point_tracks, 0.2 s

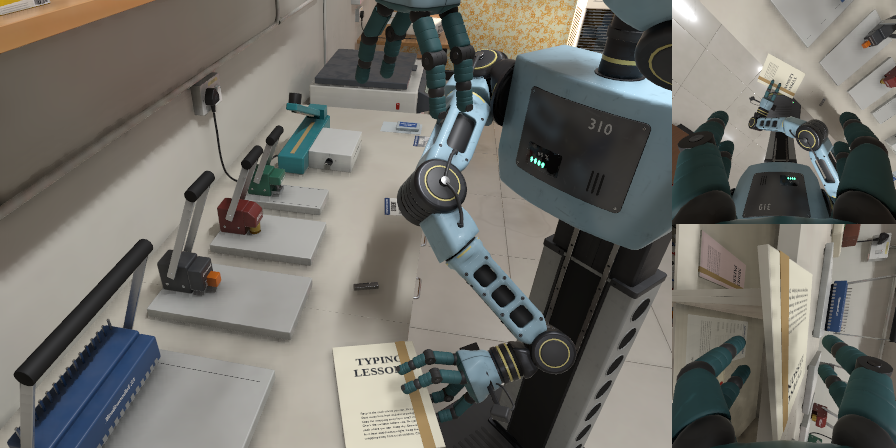R 132 279 808, -91 38 14, -39 -74 -55, 79, tips 19 -48 131, 19 48 131, -19 47 132, -19 -47 131. L 82 -154 548, 0 83 56, -54 -47 70, 112, tips 19 66 131, 19 -66 131, -19 -66 131, -19 66 131. Camera 690, 0 -83 -56
0: (486.2, 368.5, 0.791)
1: (424.8, 409.7, 0.835)
2: (406.5, 376.2, 0.781)
3: (0.019, -0.048, 0.131)
4: (0.019, 0.048, 0.131)
5: (-0.019, 0.047, 0.132)
6: (-0.019, -0.047, 0.131)
10: (419.1, -37.9, 0.481)
11: (374.0, 68.9, 0.594)
12: (450.7, 101.4, 0.502)
13: (0.019, 0.066, 0.131)
14: (0.019, -0.066, 0.131)
15: (-0.019, -0.066, 0.131)
16: (-0.019, 0.066, 0.131)

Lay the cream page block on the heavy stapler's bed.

0: (485.7, 370.0, 0.794)
1: (423.5, 410.2, 0.837)
2: (406.4, 376.4, 0.782)
5: (-0.019, 0.048, 0.132)
6: (-0.019, -0.048, 0.131)
10: (419.1, -37.9, 0.481)
11: (373.9, 68.8, 0.594)
12: (450.6, 101.4, 0.502)
